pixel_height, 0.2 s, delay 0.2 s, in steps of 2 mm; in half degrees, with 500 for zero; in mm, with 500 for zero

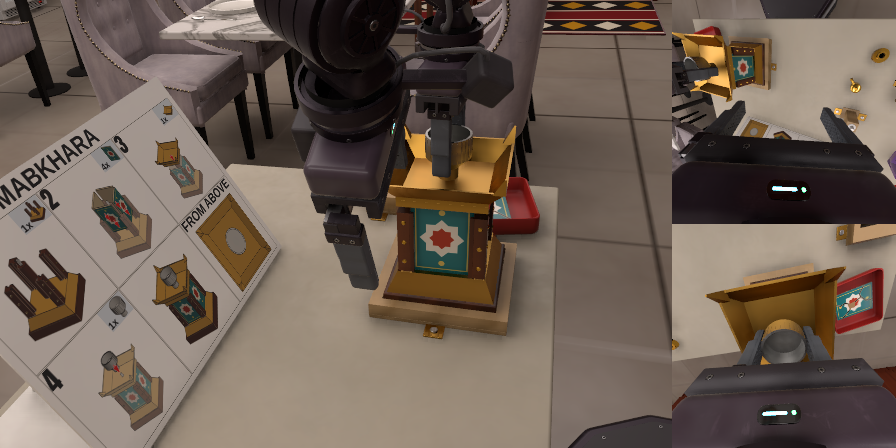R 107 341 690, 0 100 1, 38 -1 93, 54. L 15 271 451, 12 91 39, -27 41 -87, 110. Camera 1296, -4 53 85, 100 8 0

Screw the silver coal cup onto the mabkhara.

R448153478500573500493 L379211512
